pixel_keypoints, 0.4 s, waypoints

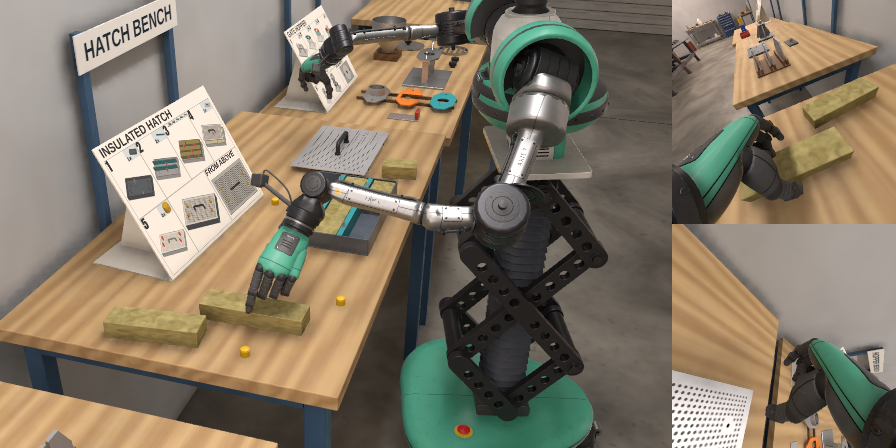R -54 -380 2137, 14 65 75, -83 -33 44, 44, tips 15 6 125, 15 87 125, 6 44 74, -10 40 66, -22 39 59. L -143 127 1371, -35 77 53, 26 -47 85, 48, tips 15 -4 125, 15 -90 126, 6 -44 74, -10 -40 66, -21 -39 60. Base. Camera 831, 1 -88 -48

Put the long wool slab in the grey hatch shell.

R473250500491306499470296501t500500500i500500500m500500500l500500500 L440546510427602511414635508t500500500i500500500m500500500r500500499l500500500
